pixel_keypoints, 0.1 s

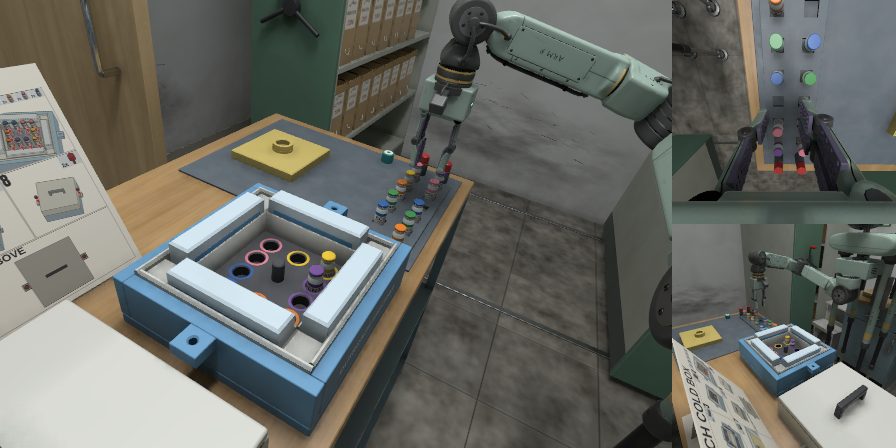R 180 -125 778, -14 80 58, -87 -37 31, 38. Base. Camera 1260, 13 -80 -58

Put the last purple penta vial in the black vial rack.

R619310567615402563588389561 B500500500
